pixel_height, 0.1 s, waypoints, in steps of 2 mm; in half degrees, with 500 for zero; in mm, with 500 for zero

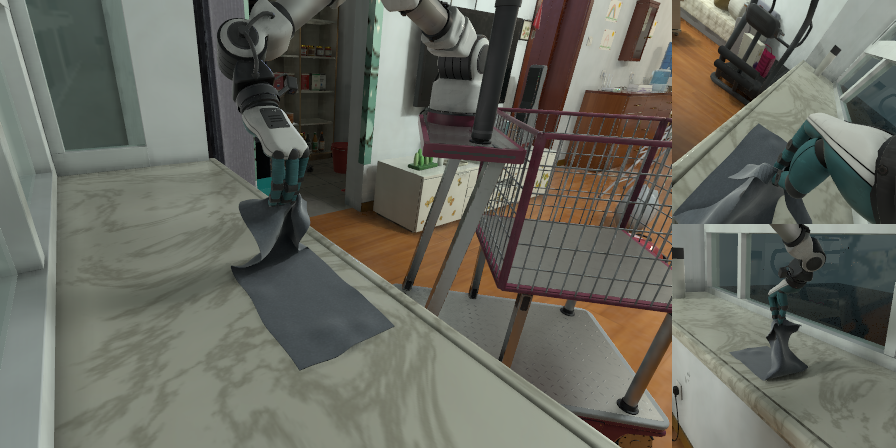R -67 201 542, 0 100 0, 59 0 -81, 0, tips 16 31 123, 21 45 124, 5 44 124, -13 46 122. Camera 1020, 2 41 91, 100 -4 0

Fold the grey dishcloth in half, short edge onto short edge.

R301227391497500499500t505541479i497476486m501490494
